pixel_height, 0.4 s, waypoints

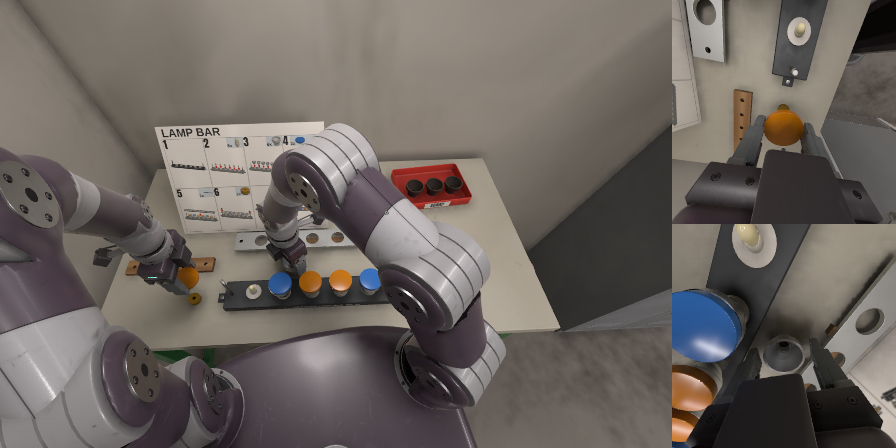R -117 701 354, 0 100 0, -68 0 74, 70. L -332 604 265, 0 100 -1, 5 -1 -100, 52. Base. Camera 739, 0 83 56, 100 0 0

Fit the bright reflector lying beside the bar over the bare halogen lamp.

R290260038500499500460 L183276135500500500490 B500500500
